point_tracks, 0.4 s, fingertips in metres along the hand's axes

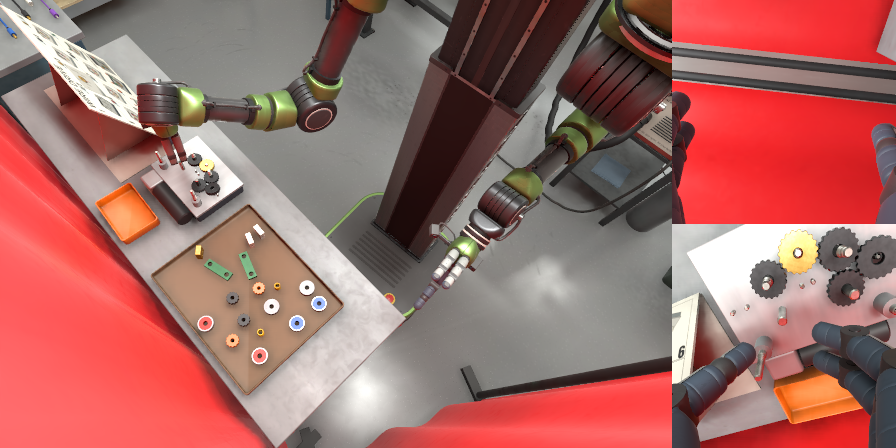R -397 -184 1025, -11 45 89, 45 82 -36, 41, tips 0 -29 145, 12 28 146, -12 29 146. L 186 133 823, -66 62 -43, -11 47 87, 126, tips 0 75 145, 12 -74 147, -12 -74 147. Base. Camera 1857, 7 -43 -90
0: (160.0, 114.3, 0.918)
1: (168.8, 138.5, 1.036)
2: (176.7, 157.2, 1.014)
3 thumb: (0.000, -0.029, 0.145)
4 index: (0.012, 0.028, 0.146)
5 middle: (-0.012, 0.029, 0.146)
10: (461.7, 250.9, 0.874)
11: (418.7, 302.2, 0.887)
12: (442.0, 277.2, 0.760)
13 thumb: (0.000, 0.075, 0.145)
14 index: (0.012, -0.074, 0.147)
15 middle: (-0.012, -0.074, 0.147)
base: (0.000, 0.000, 0.000)

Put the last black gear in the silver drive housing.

0: (194.3, 116.5, 0.941)
1: (180.0, 140.8, 1.038)
2: (173.7, 158.0, 1.000)
3 thumb: (0.000, -0.030, 0.145)
4 index: (0.012, 0.029, 0.147)
5 middle: (-0.012, 0.029, 0.147)
10: (462.1, 250.8, 0.874)
11: (419.1, 302.1, 0.887)
12: (442.4, 277.1, 0.760)
